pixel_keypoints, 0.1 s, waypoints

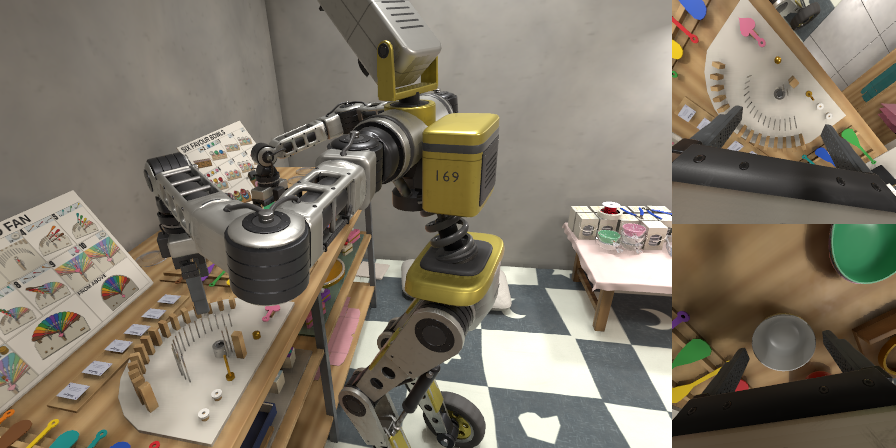R -185 -8 1223, 9 90 43, 54 -40 74, 103. L -237 112 709, 9 90 43, 29 39 -88, 110. Base. Camera 552, -9 -90 -43

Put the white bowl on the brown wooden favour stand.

R433438499426505503451483496 L349502500366623500366566500 B500500500
